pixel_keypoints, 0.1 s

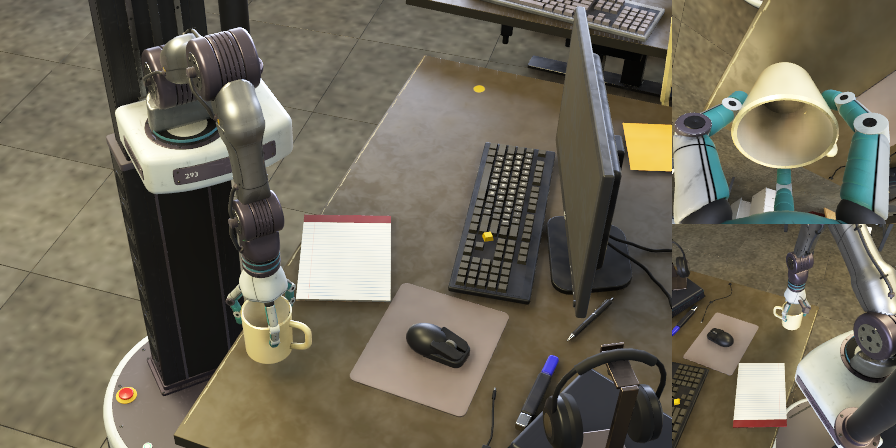R -112 158 1682, 2 75 66, 98 13 -17, 73, tips 0 -43 123, 38 22 123, -37 21 123. Camera 1350, -2 -75 -67

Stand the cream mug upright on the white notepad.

R436546508417620507463630509t500523495i470482491m531483490
